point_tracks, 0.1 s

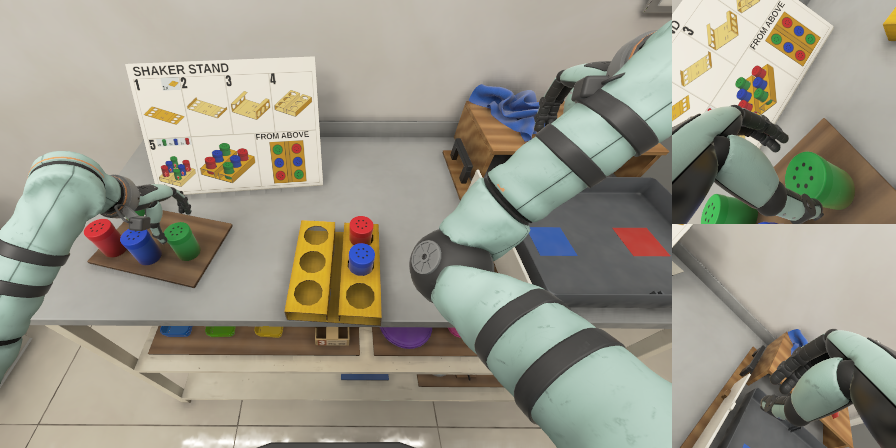R 291 -129 422, 1 54 84, 5 -84 54, 12, tips 13 27 104, 17 52 106, 3 52 105. L -311 -1 588, 0 65 76, -23 74 -64, 63, tips 13 -2 104, 17 -78 106, 3 -77 106. Base. Head 0 42. Camera 1368, 0 -65 -76
0: (611.4, 37.8, 0.321)
1: (550.3, 137.6, 0.413)
2: (542.8, 121.8, 0.431)
3: (0.013, 0.027, 0.104)
4: (0.017, 0.052, 0.106)
5: (0.003, 0.052, 0.105)
10: (143.8, 173.8, 0.498)
11: (160.4, 239.0, 0.562)
12: (185.0, 207.1, 0.615)
13: (0.013, -0.002, 0.104)
14: (0.017, -0.078, 0.106)
15: (0.003, -0.077, 0.106)
base: (0.000, 0.000, 0.000)
head: (-0.001, 0.733)

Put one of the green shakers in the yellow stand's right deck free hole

0: (611.3, 37.8, 0.321)
1: (550.3, 137.7, 0.413)
2: (542.6, 121.7, 0.431)
3: (0.013, 0.026, 0.104)
4: (0.017, 0.052, 0.105)
10: (147.8, 184.8, 0.513)
11: (163.6, 247.1, 0.577)
12: (187.3, 215.4, 0.630)
13: (0.013, -0.001, 0.105)
14: (0.018, -0.078, 0.106)
